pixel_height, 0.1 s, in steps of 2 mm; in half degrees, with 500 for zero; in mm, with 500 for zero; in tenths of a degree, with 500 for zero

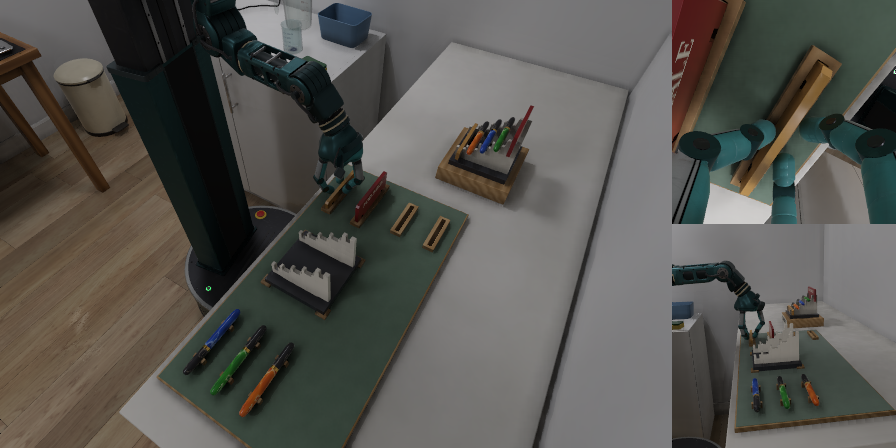R 11 649 648, 0 100 0, -85 0 53, 23, tips 0 -17 154, 19 11 152, -18 10 154. Base. Camera 1526, 0 77 63, 100 0 0

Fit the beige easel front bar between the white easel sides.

R339184438500500500489t500506497i493496498m506497496 B500500500
